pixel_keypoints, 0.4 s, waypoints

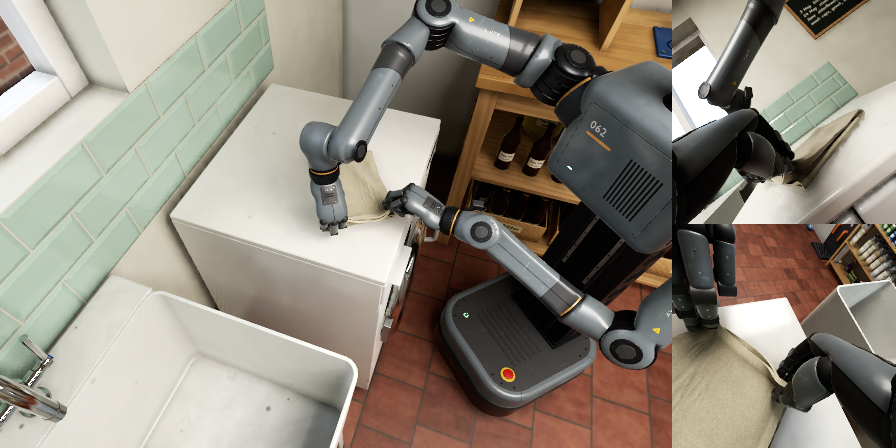R -3 -16 1006, -5 29 96, 19 94 -28, 12, tips 17 33 124, 25 61 125, 6 61 125, -13 40 67. L 134 -46 1005, -63 12 77, 60 70 38, 0, tips 17 -37 125, 24 -52 125, 6 -52 126, -14 -43 56. Camera 825, -2 -60 -80

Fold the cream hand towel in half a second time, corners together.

R500464500498486498499497501t500509500i499491500m500492500r500500500 L595457500t501484495i499509497m500508496r500501500
